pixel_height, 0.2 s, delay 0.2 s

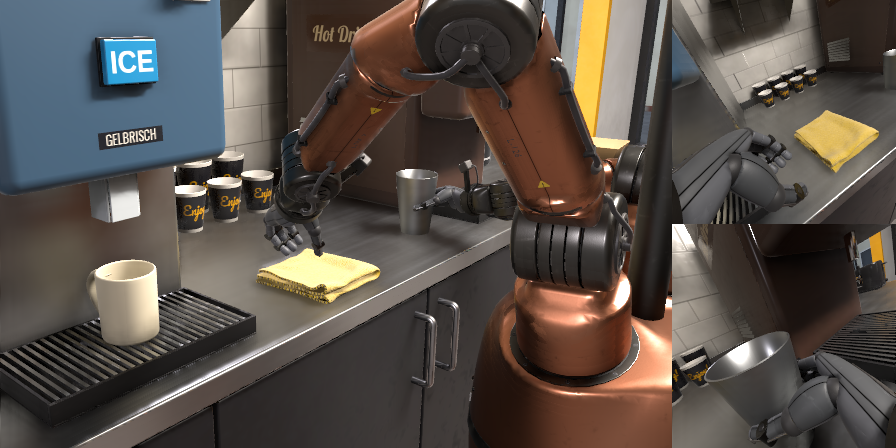R 187 380 1418, -93 33 16, 17 0 99, 73, tips 13 -1 105, 18 84 106, 3 84 105, -10 86 102. L -40 311 920, 31 86 40, 73 6 -68, 32, tips 12 -17 104, 17 -62 105, 3 -62 105, -10 -62 102. Camera 446, 0 29 96, 100 -1 0

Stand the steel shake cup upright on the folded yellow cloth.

R418202066500500500482t502546493i499465497m500485500r500492500 L305244134500500500499t500500500m500500500r500500500
